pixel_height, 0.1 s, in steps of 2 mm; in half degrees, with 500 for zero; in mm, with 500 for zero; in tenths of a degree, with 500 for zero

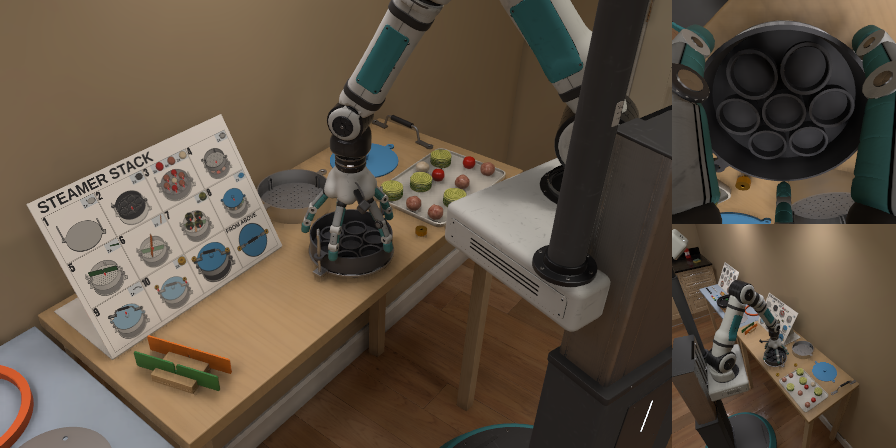R 16 823 1132, 0 100 0, -76 0 66, 158, tips 0 -95 144, 89 -30 144, 55 74 145, -54 74 146, -88 -30 145. Base. Camera 1763, -1 58 81, 100 2 0

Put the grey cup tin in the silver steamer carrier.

R350220479500500500500t500494496i509497494m503506495r496506495l493498495 B500500500
